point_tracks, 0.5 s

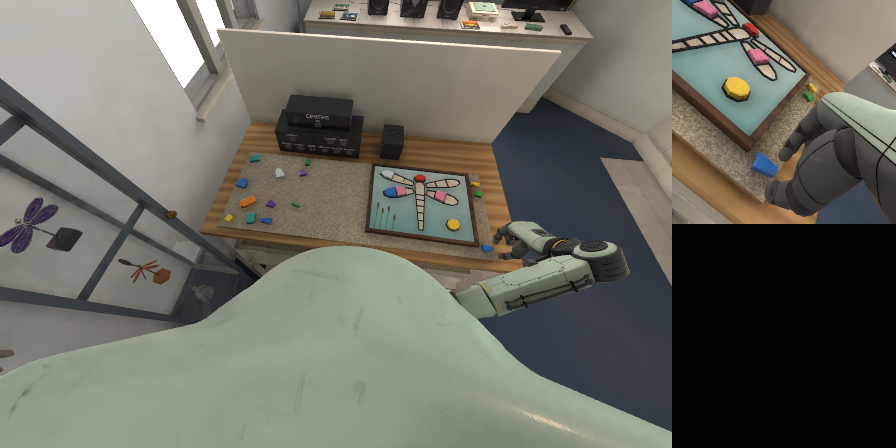R 539 78 736, 0 47 88, 1 -88 47, 16, tips 19 32 149, 20 81 150, 8 53 90, -13 48 79. Camera 747, 0 -47 -88
0: (526.9, 230.8, 0.630)
1: (501.1, 251.9, 0.727)
2: (497.4, 241.7, 0.744)
3: (0.019, 0.032, 0.149)
4: (0.020, 0.081, 0.150)
5: (0.008, 0.053, 0.090)
6: (-0.013, 0.048, 0.079)

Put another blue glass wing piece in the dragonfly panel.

0: (514.2, 230.3, 0.662)
1: (491.0, 250.4, 0.760)
2: (487.9, 241.1, 0.776)
3: (0.019, 0.034, 0.149)
4: (0.020, 0.079, 0.150)
